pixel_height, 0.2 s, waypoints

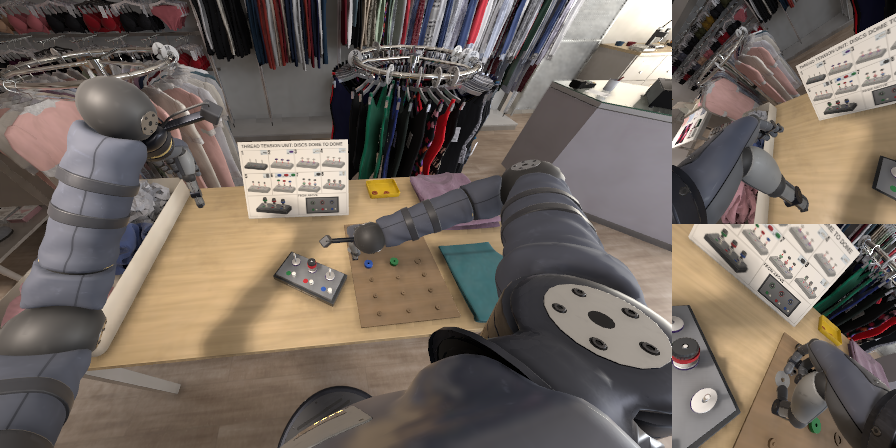R 54 596 425, 0 100 0, -9 0 100, 10, tips 17 30 106, 18 64 108, 6 44 65, -10 42 58, -22 41 53. L -305 307 391, 0 100 0, 47 0 -88, 96, tips 15 12 123, 21 -106 124, 4 -106 125, -13 -107 122, -28 -104 102. Base. Camera 684, 0 74 67, 100 0 0

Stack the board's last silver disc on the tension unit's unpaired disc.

R339246097500489500490t500503499i500496498m500500500r500500500l500500500 L195185377 B500500500
